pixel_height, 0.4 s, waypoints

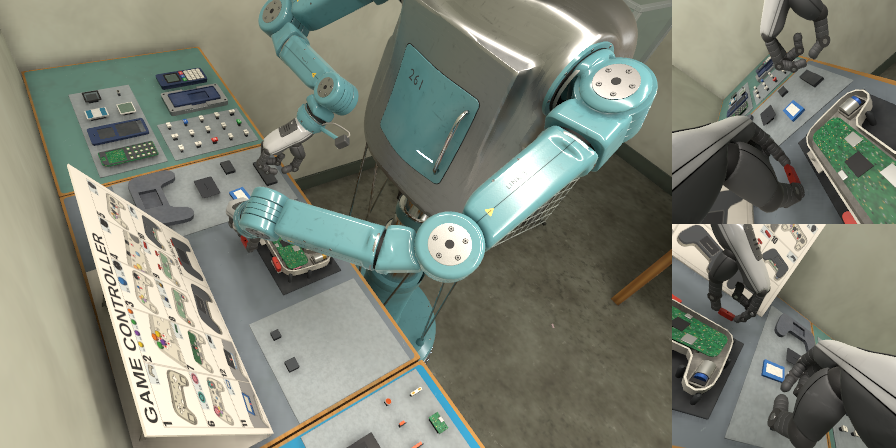R -22 688 717, 0 100 0, -97 0 -23, 0, tips 17 36 106, 18 58 108, 7 44 74. L -75 721 550, 0 100 0, 55 0 -83, 14, tips 15 -27 124, 16 -68 125, 7 -45 67. Base. Camera 756, 12 76 64, 99 -15 0

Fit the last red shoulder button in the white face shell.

R278173068500500500499t500500500m500500500 L257230046500504500486t500495499i501505499m500500500 B500500500
